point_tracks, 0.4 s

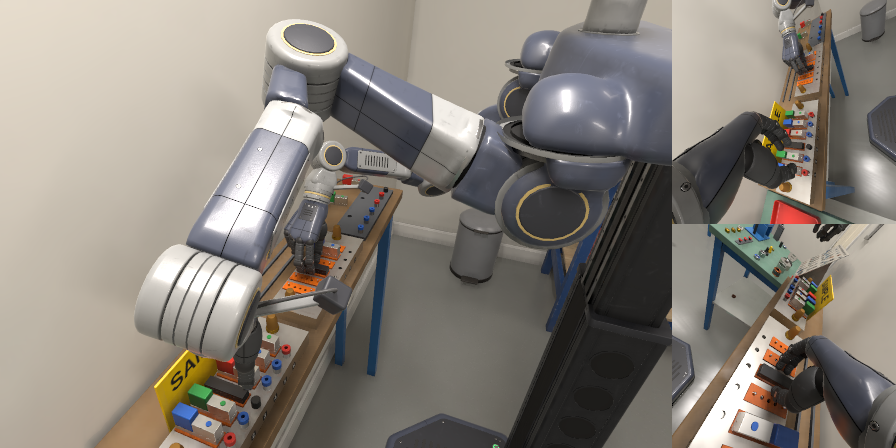R -53 87 891, -2 86 51, -40 46 -79, 25, tips 16 27 124, 25 67 126, 7 67 125, -10 42 57, -22 41 51. L -109 170 486, -1 85 52, 24 51 -82, 27, tips 15 -26 124, 24 -67 125, 6 -67 125, -10 -40 66, -21 -39 59. Base. Camera 581, 2 -85 -52
0: (310.3, 215.3, 0.830)
1: (315.5, 257.0, 0.909)
2: (306.4, 268.0, 0.873)
3: (0.016, 0.027, 0.124)
4: (0.025, 0.067, 0.126)
5: (0.007, 0.067, 0.125)
6: (-0.010, 0.042, 0.057)
7: (-0.022, 0.041, 0.051)
10: (233.6, 287.8, 0.423)
11: (246.5, 379.8, 0.467)
12: (244.4, 348.9, 0.505)
13: (0.015, -0.026, 0.124)
14: (0.024, -0.067, 0.125)
15: (0.006, -0.067, 0.125)
16: (-0.010, -0.040, 0.066)
17: (-0.021, -0.039, 0.059)
base: (0.000, 0.000, 0.000)

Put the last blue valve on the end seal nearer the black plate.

0: (310.1, 208.3, 0.823)
1: (316.3, 250.1, 0.905)
2: (305.6, 262.7, 0.863)
3: (0.015, 0.023, 0.124)
4: (0.024, 0.071, 0.125)
5: (0.007, 0.071, 0.125)
6: (-0.010, 0.041, 0.064)
7: (-0.022, 0.039, 0.059)
10: (233.7, 288.0, 0.423)
11: (246.6, 380.2, 0.466)
12: (244.4, 349.0, 0.505)
16: (-0.010, -0.040, 0.065)
